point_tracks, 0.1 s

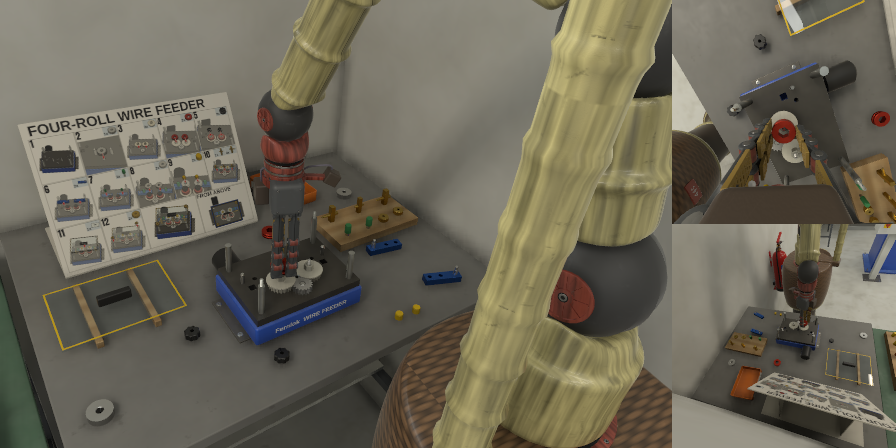R -98 62 956, -8 82 57, -26 -57 78, 37. Base. Camera 726, 8 -82 -57
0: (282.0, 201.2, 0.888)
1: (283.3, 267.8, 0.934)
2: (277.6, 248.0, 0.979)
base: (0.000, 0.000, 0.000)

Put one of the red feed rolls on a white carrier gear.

0: (281.7, 203.0, 0.890)
1: (282.5, 267.8, 0.939)
2: (277.8, 251.0, 0.977)
